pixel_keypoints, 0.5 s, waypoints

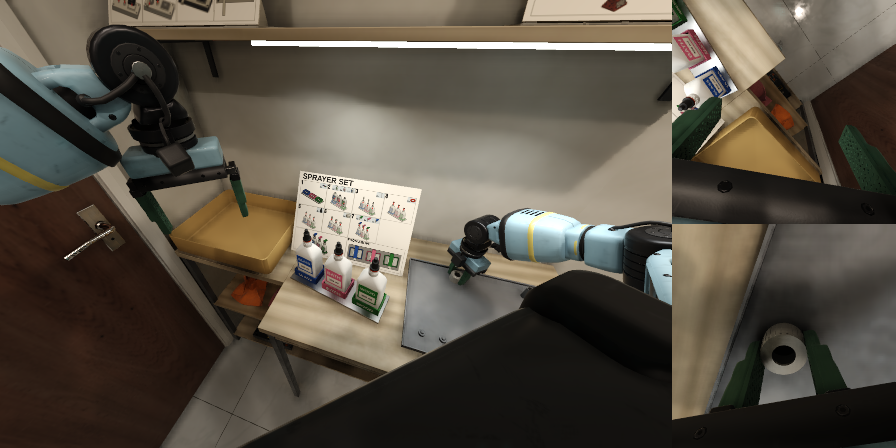R 404 174 749, 0 76 64, 33 61 -72, 37. L -220 -13 379, 0 76 65, -93 24 -28, 110. Base. Camera 640, 0 -76 -65

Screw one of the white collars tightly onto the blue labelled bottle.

R626517447606550448618566459 L337383500 B500500500
